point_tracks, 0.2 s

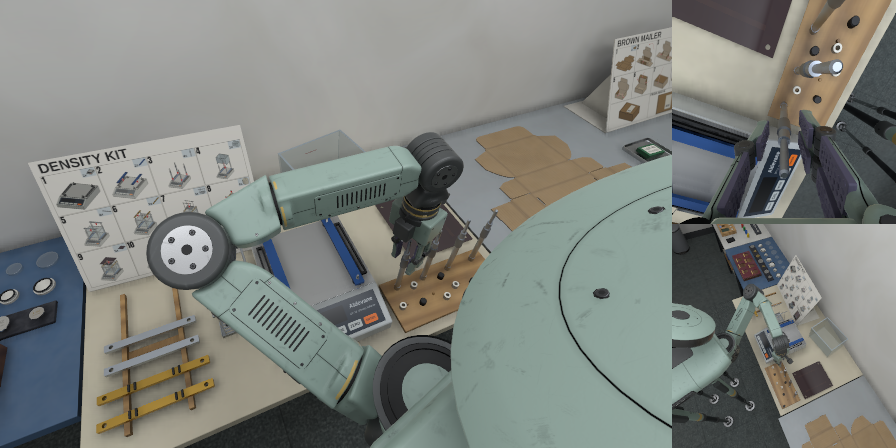R 144 66 715, -1 65 76, 69 55 -46, 34. Base. Camera 1542, 1 -65 -76
0: (416.0, 216.4, 0.624)
1: (394.8, 247.5, 0.727)
2: (415.6, 263.3, 0.702)
base: (0.000, 0.000, 0.000)

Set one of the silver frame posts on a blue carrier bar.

0: (414.8, 220.6, 0.632)
1: (394.0, 250.6, 0.736)
2: (414.6, 266.4, 0.711)
